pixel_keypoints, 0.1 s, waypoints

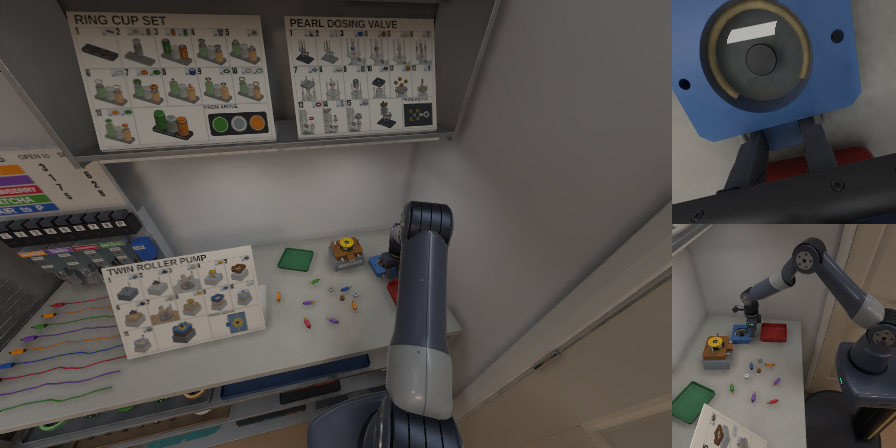R 236 210 945, 0 79 62, 95 -19 24, 30. Base. Camera 774, 0 -78 -62

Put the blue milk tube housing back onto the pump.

R561530469554563474559561467 B500500500
